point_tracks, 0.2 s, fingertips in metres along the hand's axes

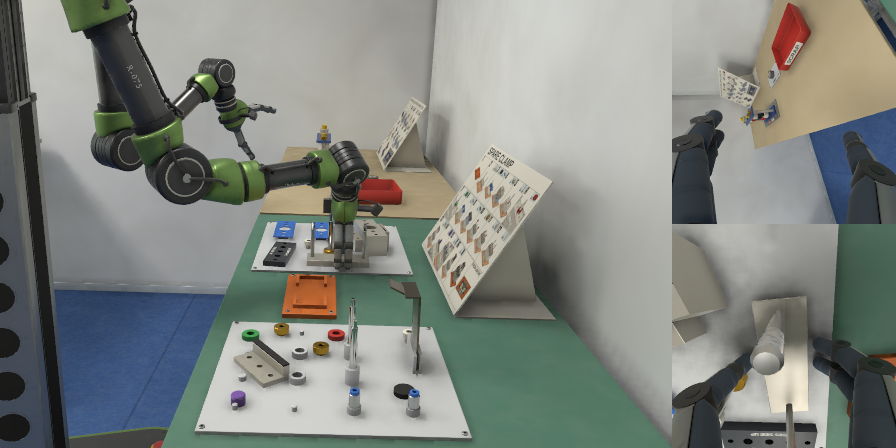R 14 73 1386, -3 96 28, 1 28 -96, 62, tips 0 -40 146, 12 39 147, -12 39 147. L -222 -268 1799, 53 31 79, -35 93 -13, 126, tips 0 75 145, 12 -74 147, -12 -74 147. Base. Camera 1282, 4 -96 -28
0: (343.2, 203.9, 1.352)
1: (340.9, 249.4, 1.425)
2: (341.7, 261.6, 1.347)
3 thumb: (0.000, -0.040, 0.146)
4 index: (0.012, 0.039, 0.147)
5 middle: (-0.012, 0.039, 0.147)
10: (231.9, 113.2, 1.704)
11: (250.1, 154.3, 1.790)
12: (268.2, 108.9, 1.808)
13 thumb: (0.000, 0.075, 0.145)
14 index: (0.012, -0.074, 0.147)
15 middle: (-0.012, -0.074, 0.147)
base: (0.000, 0.000, 0.000)

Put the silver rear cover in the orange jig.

0: (343.2, 204.1, 1.352)
1: (340.9, 250.2, 1.421)
2: (341.6, 261.1, 1.351)
3 thumb: (0.000, -0.035, 0.146)
4 index: (0.012, 0.034, 0.147)
5 middle: (-0.012, 0.034, 0.147)
10: (232.1, 113.3, 1.704)
11: (250.2, 154.4, 1.790)
12: (268.3, 109.0, 1.808)
